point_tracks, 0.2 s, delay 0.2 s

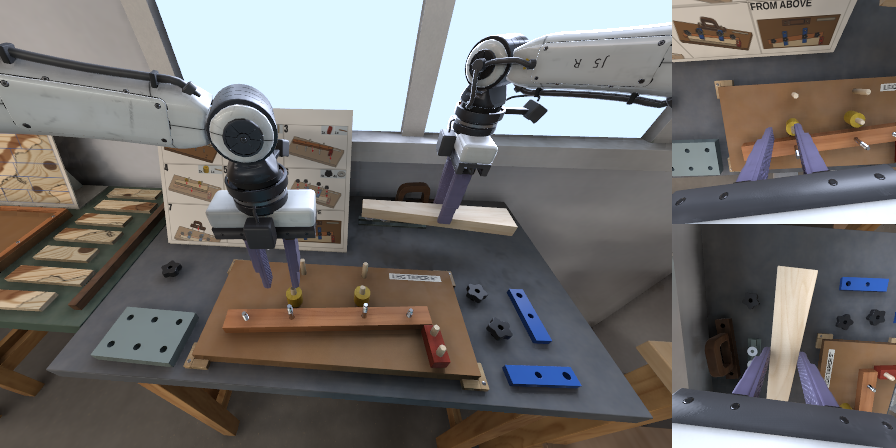R 220 -31 522, 0 74 68, -15 67 -73, 46. L -92 91 427, 0 73 68, 100 -1 2, 35. Base. Camera 441, 0 -74 -67
0: (461.7, 154.1, 0.441)
1: (439.6, 198.2, 0.547)
2: (444.5, 218.4, 0.498)
10: (267.8, 225.2, 0.346)
11: (297.0, 277.0, 0.428)
12: (264.0, 277.5, 0.427)
base: (0.000, 0.000, 0.000)

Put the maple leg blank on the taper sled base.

0: (456.9, 132.0, 0.366)
1: (432.3, 189.8, 0.468)
2: (437.4, 209.0, 0.426)
10: (199.0, 201.8, 0.352)
11: (240.8, 257.4, 0.433)
12: (208.1, 257.9, 0.433)
